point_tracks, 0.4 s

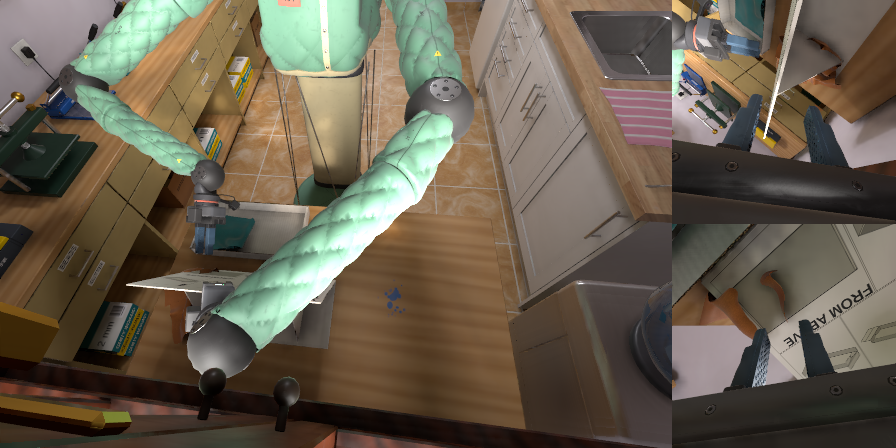R -368 72 862, -5 100 -1, 86 4 -51, 31. L -241 153 596, -44 -2 90, -7 100 -2, 44. Base. Camera 868, -5 -53 -85
0: (205.5, 205.9, 0.863)
1: (197.4, 248.0, 0.875)
2: (209.1, 249.5, 0.849)
10: (216.5, 320.8, 0.489)
11: (209.2, 318.6, 0.596)
12: (211.8, 285.4, 0.597)
base: (0.000, 0.000, 0.000)

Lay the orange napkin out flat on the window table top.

0: (207.6, 207.3, 0.864)
1: (198.9, 249.4, 0.876)
2: (209.9, 251.0, 0.848)
10: (216.4, 320.6, 0.489)
11: (209.1, 318.5, 0.596)
12: (211.7, 285.2, 0.597)
